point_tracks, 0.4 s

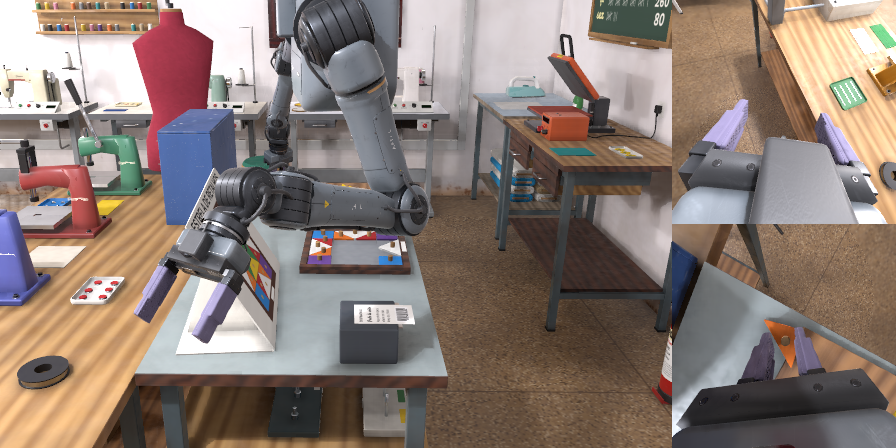R -213 -165 2260, -8 79 61, 80 -32 51, 30. L -212 126 806, -40 83 -39, -85 -18 49, 94. Base. Camera 1489, 0 -94 -34
0: (277.6, 149.7, 2.187)
1: (271.1, 179.9, 2.248)
2: (282.6, 176.1, 2.273)
10: (216.4, 242.3, 0.853)
11: (142.4, 309.0, 0.834)
12: (205.8, 331.0, 0.778)
base: (0.000, 0.000, 0.000)

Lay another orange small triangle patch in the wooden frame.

0: (277.6, 149.9, 2.187)
1: (274.8, 178.8, 2.256)
2: (279.4, 177.2, 2.266)
10: (216.5, 242.3, 0.853)
11: (142.5, 309.0, 0.834)
12: (206.0, 331.1, 0.778)
